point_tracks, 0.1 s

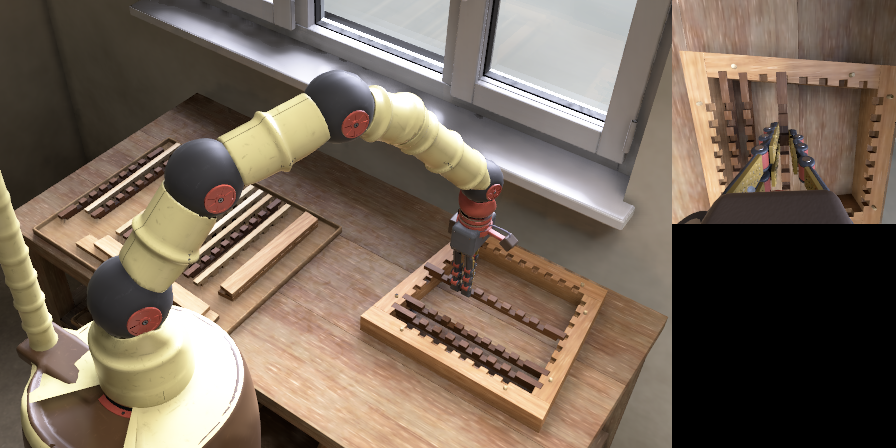R 268 121 1766, -1 73 68, 60 -54 59, 13. Base. Camera 1388, 0 -73 -68
0: (470.3, 239.9, 1.684)
1: (459.6, 285.9, 1.756)
2: (467.8, 276.6, 1.776)
base: (0.000, 0.000, 0.000)

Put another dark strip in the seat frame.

0: (469.7, 244.8, 1.695)
1: (459.9, 289.6, 1.768)
2: (467.0, 281.6, 1.785)
